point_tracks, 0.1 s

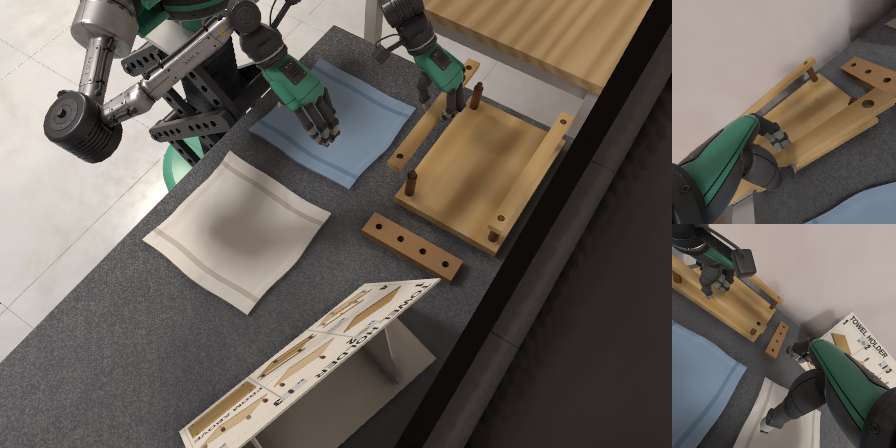R -51 -193 1121, 0 51 86, 82 49 -30, 96, tips 15 -12 123, 21 106 124, 4 106 125, -13 107 122, -28 104 102. L 202 -232 1247, 2 52 85, -82 -48 31, 24, tips 16 -28 124, 23 -66 125, 7 -67 125, -10 -43 56, -22 -42 51. Base. Camera 1077, 0 -51 -86
0: (303.6, 68.6, 1.018)
1: (281.3, 102.7, 1.139)
2: (332.8, 130.9, 1.104)
3: (0.015, -0.012, 0.123)
4: (0.021, 0.106, 0.124)
5: (0.004, 0.106, 0.125)
6: (-0.013, 0.107, 0.122)
7: (-0.028, 0.104, 0.102)
10: (442.6, 64.2, 1.145)
11: (425.8, 103.8, 1.254)
12: (444.7, 112.8, 1.241)
13: (0.016, -0.028, 0.124)
14: (0.023, -0.066, 0.125)
15: (0.007, -0.067, 0.125)
16: (-0.010, -0.043, 0.056)
17: (-0.022, -0.042, 0.051)
base: (0.000, 0.000, 0.000)

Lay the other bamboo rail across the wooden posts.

0: (303.5, 68.6, 1.018)
1: (281.2, 102.7, 1.139)
2: (332.7, 130.9, 1.104)
10: (448.6, 67.8, 1.142)
11: (434.7, 108.9, 1.249)
12: (447.2, 114.9, 1.240)
13: (0.017, -0.039, 0.121)
14: (0.023, -0.061, 0.124)
15: (0.006, -0.062, 0.123)
17: (-0.021, -0.042, 0.051)
